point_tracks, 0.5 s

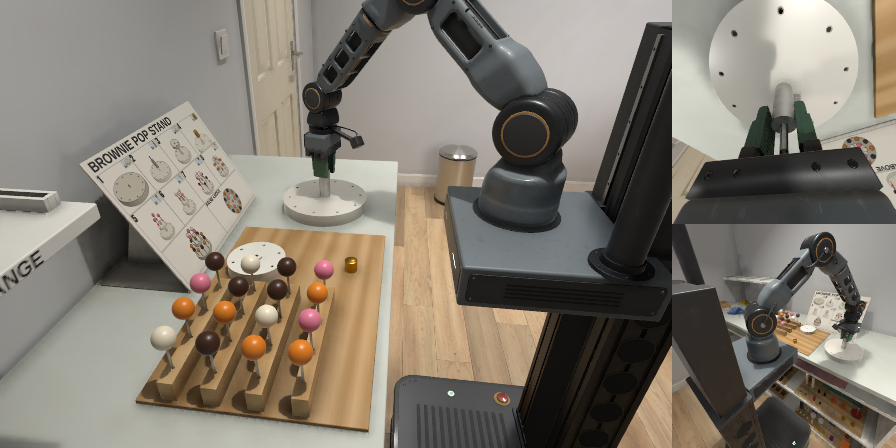R -30 -139 1097, 1 86 50, -43 46 -78, 27. Base. Camera 539, -1 -86 -50
0: (322.0, 123.0, 1.037)
1: (327.3, 165.7, 1.115)
2: (319.0, 172.3, 1.079)
base: (0.000, 0.000, 0.000)

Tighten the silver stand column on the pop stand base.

0: (322.0, 123.5, 1.038)
1: (328.2, 165.4, 1.121)
2: (318.1, 173.7, 1.075)
base: (0.000, 0.000, 0.001)
